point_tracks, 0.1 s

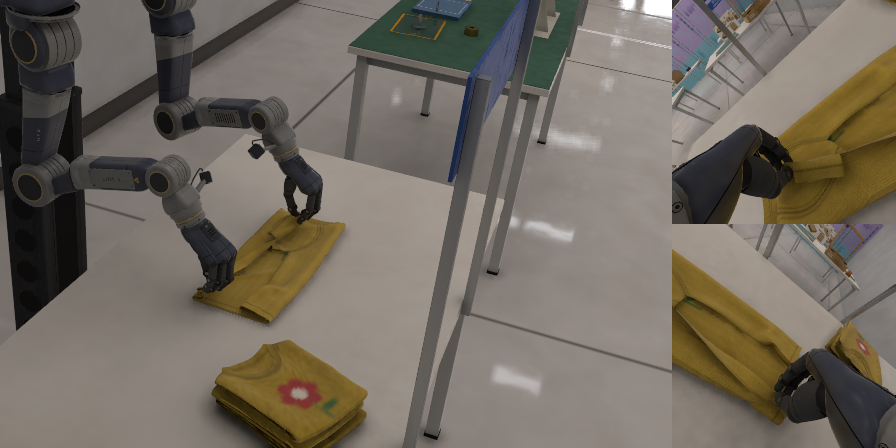R -245 114 1773, -17 84 52, 91 34 -25, 0, tips 15 43 122, 22 55 125, 4 54 124, -13 51 122, -28 53 109. L -88 -19 2002, -18 83 52, -90 -35 25, 0, tips 16 -44 122, 22 -58 125, 4 -54 124, -13 -52 122, -28 -54 109. Base. Camera 1051, 11 -86 -50
0: (218.7, 230.1, 1.710)
1: (208.1, 278.2, 1.775)
2: (216.8, 281.8, 1.770)
3: (0.015, 0.043, 0.122)
4: (0.022, 0.055, 0.125)
5: (0.004, 0.054, 0.124)
6: (-0.013, 0.051, 0.122)
7: (-0.028, 0.053, 0.109)
10: (304.7, 168.7, 1.939)
11: (292.1, 213.1, 2.005)
12: (300.0, 216.2, 2.000)
13: (0.016, -0.044, 0.122)
14: (0.022, -0.058, 0.125)
15: (0.004, -0.054, 0.124)
16: (-0.013, -0.052, 0.122)
17: (-0.028, -0.054, 0.109)
base: (0.000, 0.000, 0.000)

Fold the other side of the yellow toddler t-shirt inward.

0: (219.8, 232.3, 1.711)
1: (210.0, 280.7, 1.776)
2: (218.7, 284.2, 1.770)
3: (0.017, 0.056, 0.117)
4: (0.021, 0.045, 0.121)
5: (0.004, 0.051, 0.123)
7: (-0.027, 0.053, 0.109)
10: (307.5, 174.3, 1.943)
11: (295.9, 219.1, 2.008)
12: (303.8, 222.0, 2.003)
13: (0.018, -0.064, 0.113)
14: (0.020, -0.044, 0.120)
15: (0.004, -0.050, 0.122)
